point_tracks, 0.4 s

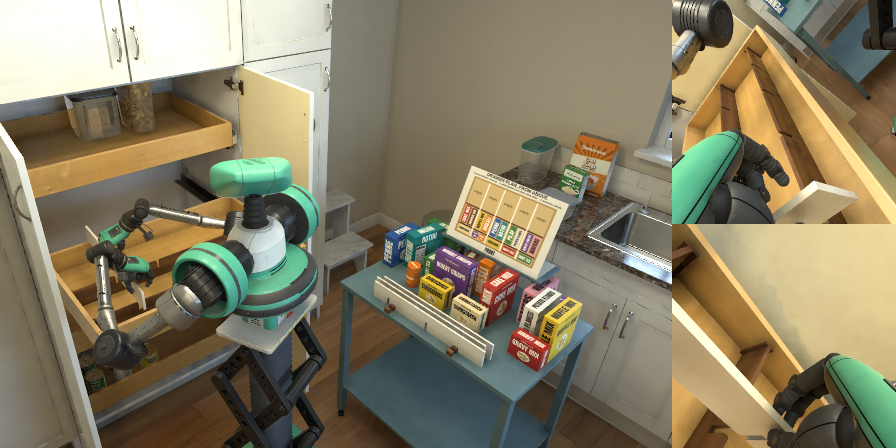R -784 119 1919, -28 67 69, -76 28 -59, 3, tips 14 38 124, 23 56 125, 6 56 125, -10 43 56, -22 42 51. L -639 205 1785, -18 76 63, -74 31 -59, 22, tips 15 -21 124, 16 -73 126, 6 -43 74, -10 -40 66, -22 -39 60. Base. Camera 2153, 4 -86 -50
0: (111.4, 234.4, 1.837)
1: (114.5, 255.8, 1.926)
2: (108.0, 257.9, 1.912)
3: (0.014, 0.038, 0.124)
4: (0.023, 0.056, 0.125)
5: (0.006, 0.056, 0.125)
6: (-0.010, 0.043, 0.056)
7: (-0.022, 0.042, 0.051)
10: (137.2, 259.7, 1.709)
11: (132.6, 288.5, 1.772)
12: (145.0, 283.6, 1.797)
13: (0.015, -0.021, 0.124)
14: (0.016, -0.073, 0.126)
15: (0.006, -0.043, 0.074)
16: (-0.010, -0.040, 0.066)
17: (-0.022, -0.039, 0.060)
base: (0.000, 0.000, 0.000)

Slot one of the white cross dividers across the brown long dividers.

0: (111.4, 234.2, 1.836)
1: (114.1, 255.8, 1.925)
2: (108.4, 257.7, 1.913)
3: (0.016, 0.054, 0.118)
4: (0.022, 0.048, 0.122)
5: (0.006, 0.047, 0.121)
6: (-0.010, 0.042, 0.056)
7: (-0.021, 0.042, 0.051)
10: (137.2, 259.7, 1.709)
11: (134.1, 288.0, 1.775)
12: (143.7, 284.1, 1.794)
13: (0.015, -0.027, 0.124)
14: (0.015, -0.065, 0.126)
16: (-0.010, -0.040, 0.065)
17: (-0.021, -0.039, 0.060)
